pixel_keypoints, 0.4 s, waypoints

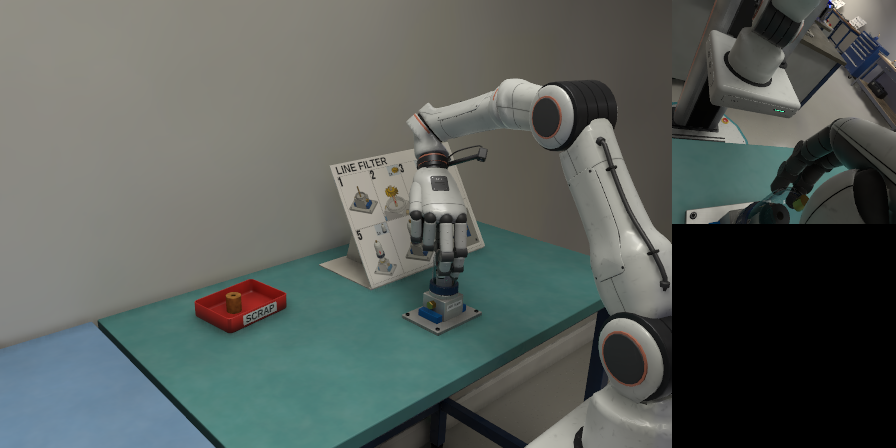R 221 82 1271, -1 95 30, 3 30 -95, 46, tips 20 32 177, 34 101 178, 8 98 177, -15 61 79, -31 60 72. Base. Camera 614, 0 -94 -33

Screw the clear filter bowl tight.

R609475498590553494624565504t501494500i500505500m501508500r500497511l501498506 B500500500
